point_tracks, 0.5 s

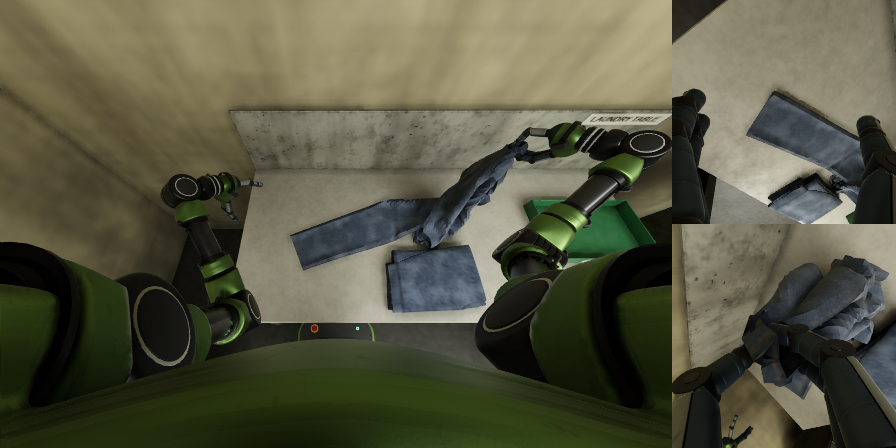R 573 -228 709, -35 -3 94, 51 83 22, 2, tips 0 -22 144, 12 -7 143, -12 1 146. L -319 -83 799, 16 25 95, 59 -80 11, 126, tips 0 75 145, 12 -74 147, -12 -74 147. Base. Head 0 63. Camera 984, 0 -45 -89
0: (567.1, 138.2, 0.597)
1: (515.8, 147.3, 0.707)
2: (518.1, 153.6, 0.711)
3: (0.000, -0.022, 0.144)
4: (0.012, -0.007, 0.143)
5: (-0.012, 0.001, 0.146)
10: (223.6, 185.9, 0.685)
11: (258.0, 183.6, 0.807)
12: (231.9, 216.1, 0.791)
13: (0.000, 0.075, 0.145)
14: (0.012, -0.074, 0.147)
15: (-0.012, -0.074, 0.147)
base: (0.000, 0.000, 0.000)
head: (0.002, 1.099)

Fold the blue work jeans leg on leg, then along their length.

0: (562.0, 138.7, 0.595)
1: (511.4, 147.9, 0.705)
2: (513.5, 153.8, 0.709)
3: (0.000, 0.000, 0.135)
4: (0.012, -0.019, 0.136)
5: (-0.012, -0.017, 0.136)
10: (223.6, 186.1, 0.684)
11: (258.0, 183.7, 0.806)
12: (231.9, 216.2, 0.790)
base: (0.000, -0.014, 0.000)
